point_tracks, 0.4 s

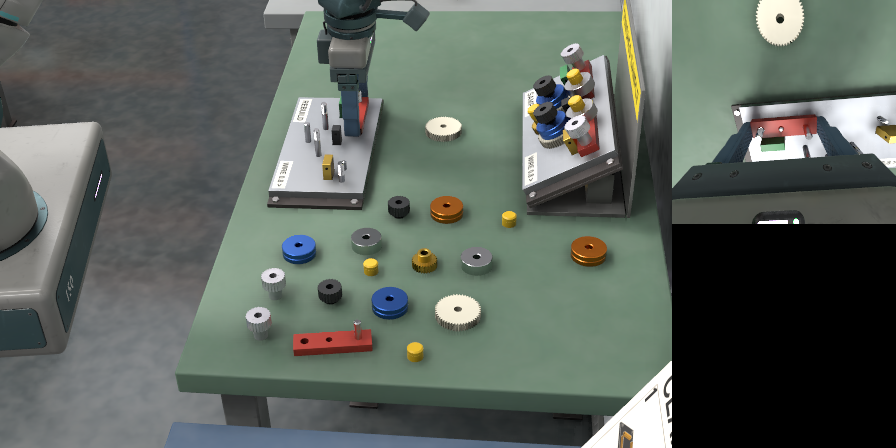R 28 -157 1473, 6 79 60, -14 61 -78, 82. Base. Camera 790, -7 -80 -60
0: (350.8, 28.8, 1.400)
1: (359.7, 89.2, 1.513)
2: (350.6, 128.3, 1.433)
base: (0.000, 0.000, 0.000)

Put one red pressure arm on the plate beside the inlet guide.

0: (351.0, 29.5, 1.401)
1: (360.5, 87.0, 1.520)
2: (349.9, 132.1, 1.427)
